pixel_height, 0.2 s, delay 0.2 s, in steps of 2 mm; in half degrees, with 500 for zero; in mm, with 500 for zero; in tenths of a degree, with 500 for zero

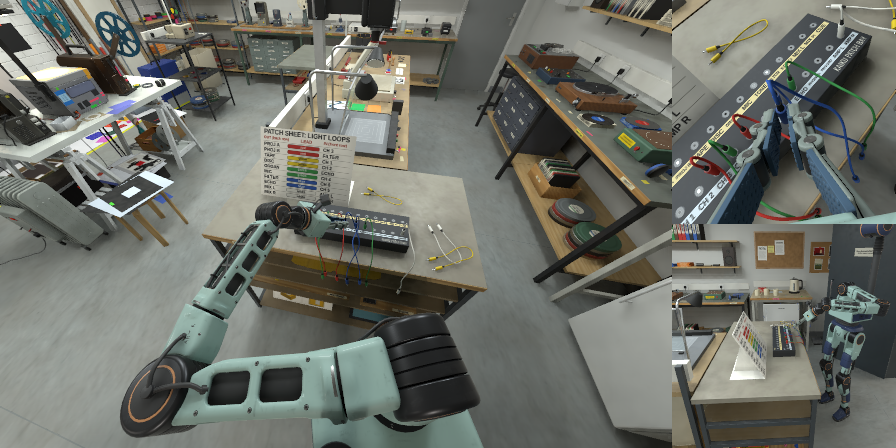R 17 577 497, 59 65 48, 63 0 -78, 10. Base. Camera 1589, 0 76 65, 100 0 0

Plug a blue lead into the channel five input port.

R343218491501465500490 B500500500
